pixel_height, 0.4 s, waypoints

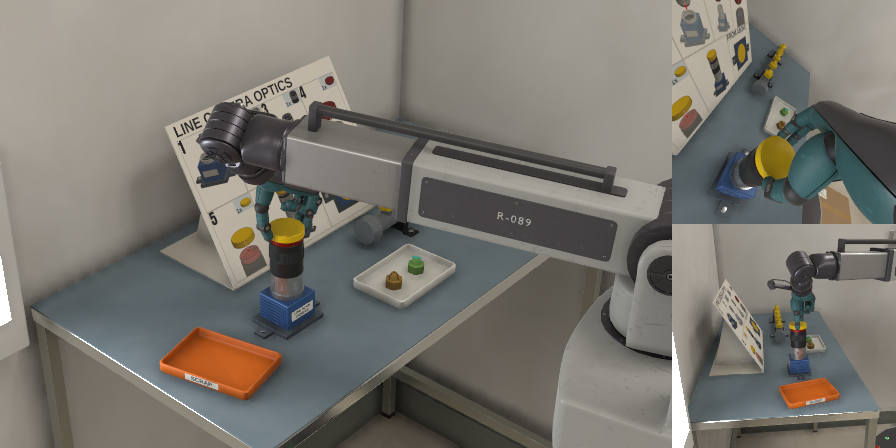R -71 898 1519, 0 100 0, 78 0 63, 52, tips 15 13 122, 24 80 123, 6 79 123, -8 29 65, -17 31 57. Camera 1079, 0 51 86, 100 -1 0

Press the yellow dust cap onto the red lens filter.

R286226178500500500486t501518496i499489499m500490498r500500499l501499502
